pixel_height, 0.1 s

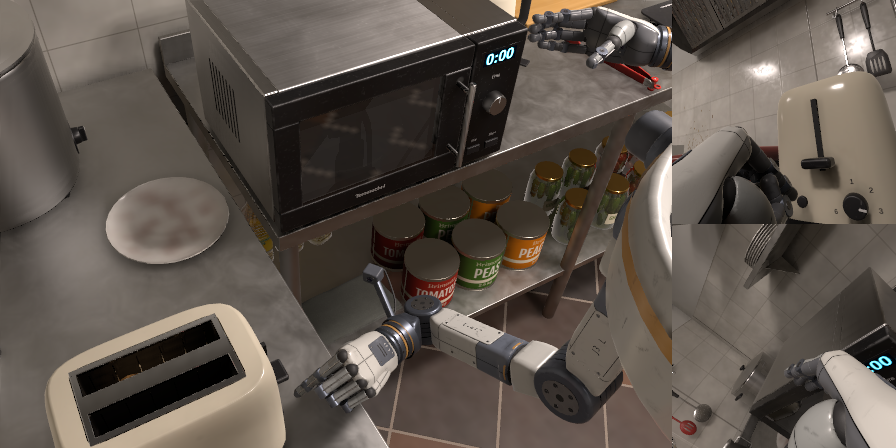R 336 503 858, -88 1 -47, -47 -3 88, 96, tips 15 -12 123, 21 106 124, 4 106 125, -13 107 122, -28 104 102. L -40 817 468, -83 41 -38, 10 78 61, 0, tips 21 -44 80, 17 -46 124, 6 -43 74, -10 -41 66, -22 -39 60. Camera 872, 0 72 70, 100 -1 0

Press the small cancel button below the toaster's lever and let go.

R564040369 L301391054500500501500t501499500i500499500m500500500r500500500l500500500
